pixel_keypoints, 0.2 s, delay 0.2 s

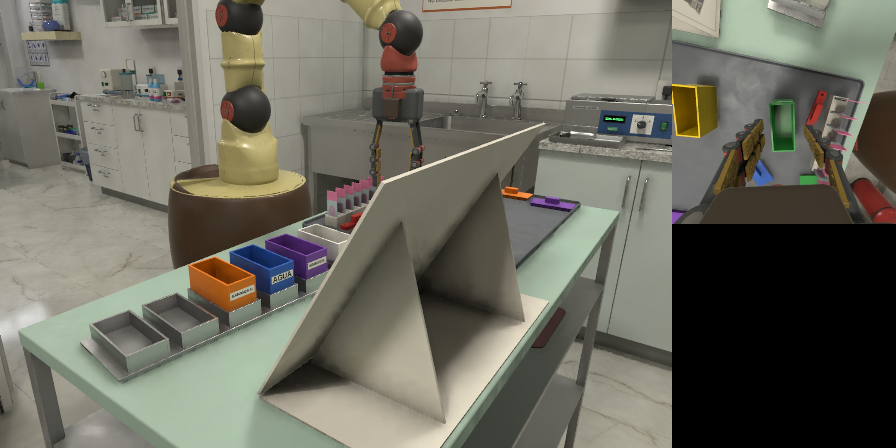R 120 -94 1025, 0 95 32, -92 -13 38, 64. Base. Camera 1226, 0 -95 -32

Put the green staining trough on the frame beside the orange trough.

R562351509579441509540436509 B500500500
